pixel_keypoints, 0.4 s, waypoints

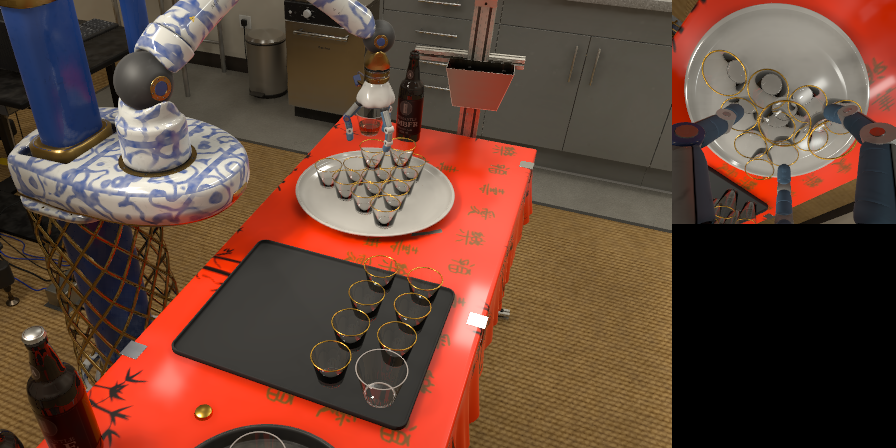R 95 -220 1528, -1 81 58, 100 3 -2, 100, tips 0 -58 147, 50 29 146, -50 29 147. Base. Camera 865, 1 -81 -58

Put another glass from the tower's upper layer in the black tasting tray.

R538310507515375506557377507t500509500i493495500m507496500 B500500500
